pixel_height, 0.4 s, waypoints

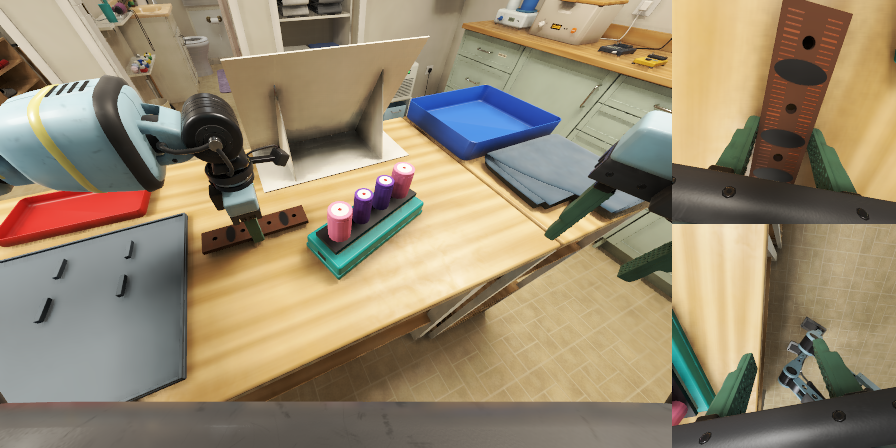R 279 203 134, 0 100 0, 66 1 -75, 58. L -167 361 290, 0 100 0, 38 0 -92, 49. Base. Head 0 51. Camera 380, 0 77 63, 100 0 0

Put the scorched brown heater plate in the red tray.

R595247177500501500500 L247209067500500500490 B500500500
